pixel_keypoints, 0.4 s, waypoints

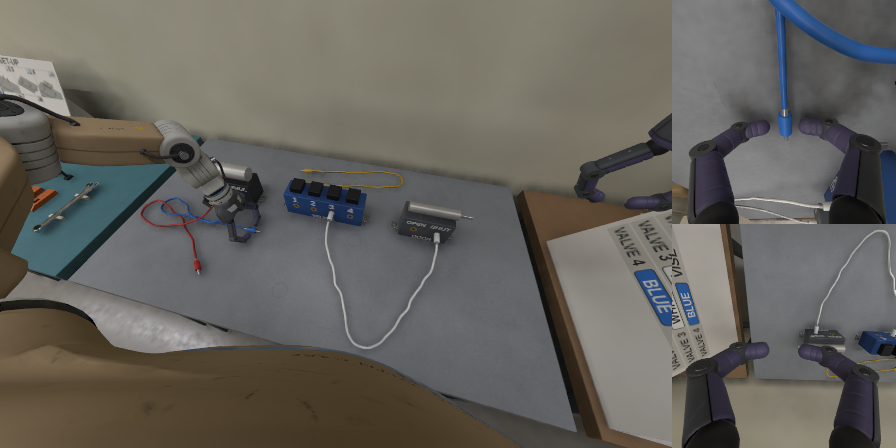R 378 -27 311, 0 58 82, -97 -20 15, 30, tips 0 -24 130, 0 23 130. L -251 23 678, 25 62 74, 26 -78 56, 30, tips 0 24 130, 0 -23 130. Base. Head 14 54. Camera 566, 0 -58 -81

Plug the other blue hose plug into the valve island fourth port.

R878348499t500499500i500500500 L393470504421502500414519508t500495500i500505500 B500500500
